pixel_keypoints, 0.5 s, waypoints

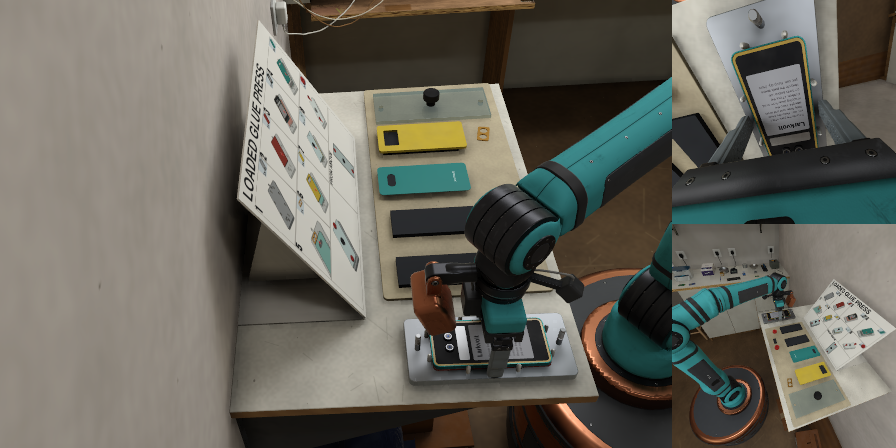R 213 160 938, 5 69 73, 2 73 -69, 87. Camera 832, -5 -69 -73

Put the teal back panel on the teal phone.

R663576486646613486659706489
